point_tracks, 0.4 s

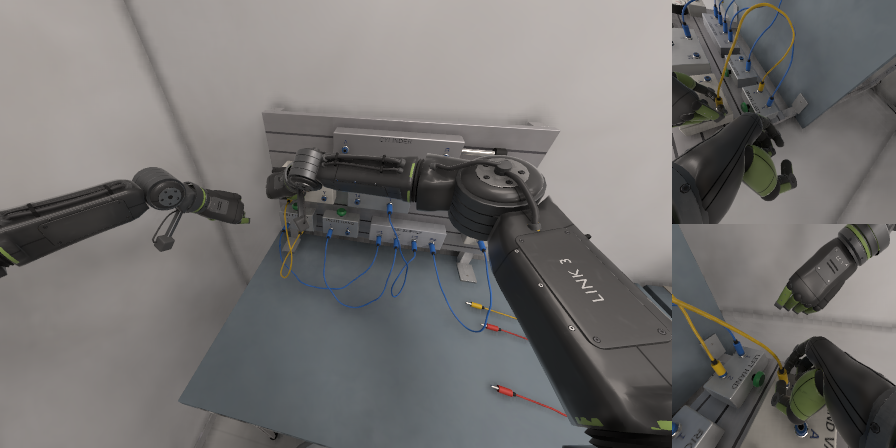R -124 -77 633, 15 7 99, -99 -3 16, 3, tips 20 33 107, 19 57 108, 7 45 62, -10 43 56, -22 42 51. L -301 -18 636, -33 8 94, -93 -18 -32, 11, tips 17 -29 107, 18 -65 108, 7 -44 74, -10 -40 66, -22 -39 59. Base. Head 0 40. Camera 1446, 0 -76 -64
0: (272.7, 186.0, 0.515)
1: (294.8, 195.8, 0.631)
2: (287.1, 195.7, 0.635)
3: (0.020, 0.033, 0.107)
4: (0.019, 0.057, 0.108)
5: (0.007, 0.045, 0.062)
6: (-0.010, 0.043, 0.056)
7: (-0.022, 0.042, 0.051)
10: (223.3, 211.4, 0.523)
11: (223.0, 215.7, 0.631)
12: (234.8, 217.7, 0.641)
13: (0.017, -0.029, 0.107)
14: (0.018, -0.065, 0.108)
15: (0.007, -0.044, 0.074)
16: (-0.010, -0.040, 0.066)
17: (-0.022, -0.039, 0.059)
base: (0.000, 0.000, 0.000)
head: (-0.001, 0.700)

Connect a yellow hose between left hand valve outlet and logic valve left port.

0: (275.1, 184.0, 0.522)
1: (296.2, 193.9, 0.638)
2: (289.5, 193.9, 0.642)
3: (0.019, 0.052, 0.095)
4: (0.022, 0.040, 0.096)
10: (223.3, 211.4, 0.523)
11: (223.0, 215.7, 0.631)
12: (234.7, 217.7, 0.641)
14: (0.018, -0.066, 0.108)
16: (-0.010, -0.040, 0.065)
17: (-0.021, -0.039, 0.058)
